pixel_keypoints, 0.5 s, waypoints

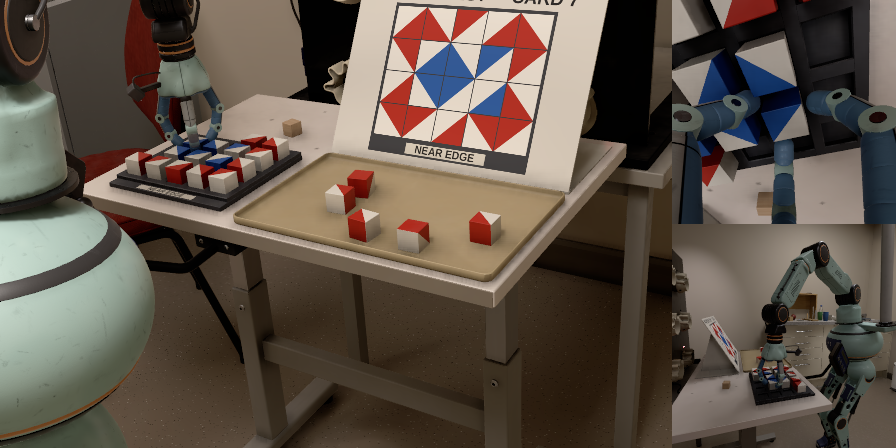R -242 -143 1551, 11 88 46, -18 -44 88, 44, tips 0 -30 147, 25 15 147, -26 15 147. Base. Camera 1312, -9 -89 -45

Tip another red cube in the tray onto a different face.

R351250488361363485362343489t500500500i502501499m499500500 B500500500
